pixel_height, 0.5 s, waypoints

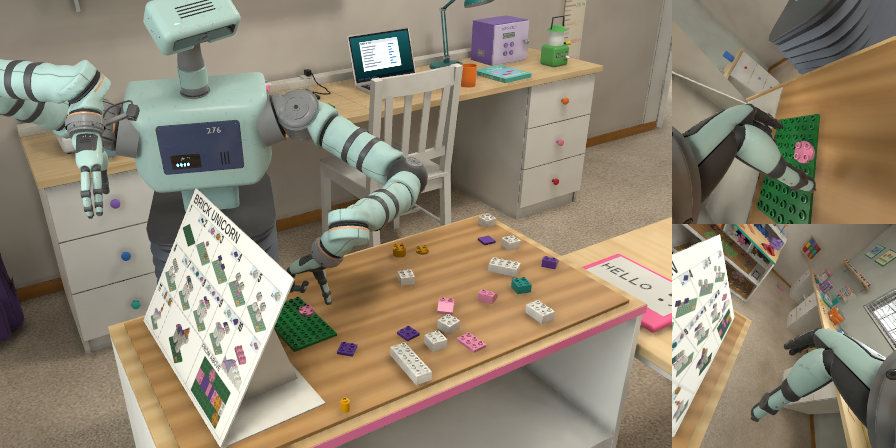R -425 465 1055, 0 100 -3, 15 -3 -99, 81, tips 13 -10 103, 18 89 104, 3 89 105. L -90 743 1154, -1 100 0, 96 1 -27, 56, tips 13 7 104, 13 -86 105, 5 -37 62. Base. Camera 797, -2 45 89, 100 4 0

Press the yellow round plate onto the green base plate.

R100199332t500500500 L310290063501500501486t500489494i500511493m500500500 B500500500
